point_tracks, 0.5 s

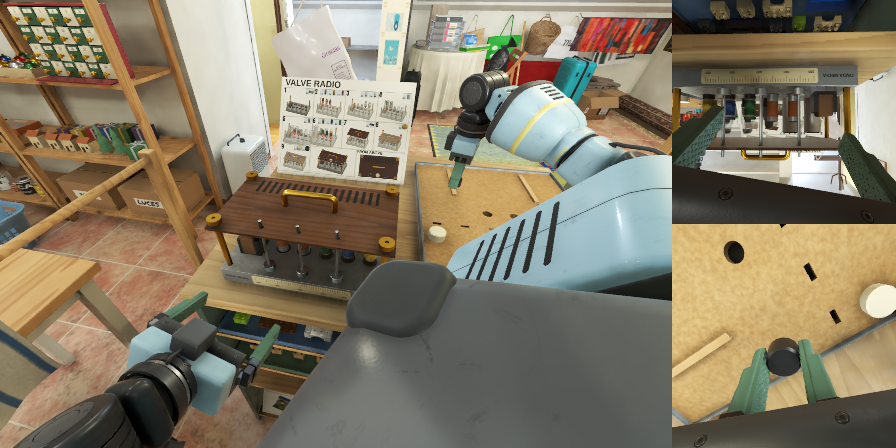R 299 -110 701, 0 76 65, -51 56 -66, 28. L -146 136 406, 21 -21 96, -92 -37 12, 110. Base. Head -55 40. Camera 1319, 0 -77 -64
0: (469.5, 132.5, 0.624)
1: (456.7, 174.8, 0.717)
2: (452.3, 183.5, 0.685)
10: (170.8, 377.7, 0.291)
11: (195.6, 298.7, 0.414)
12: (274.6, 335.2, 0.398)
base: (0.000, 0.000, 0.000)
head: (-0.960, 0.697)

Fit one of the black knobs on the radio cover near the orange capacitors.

0: (449.4, 114.8, 0.556)
1: (437.9, 164.9, 0.647)
2: (433.0, 172.5, 0.620)
10: (170.7, 377.8, 0.291)
11: (195.6, 298.8, 0.414)
12: (274.5, 335.3, 0.398)
head: (-0.958, 0.697)
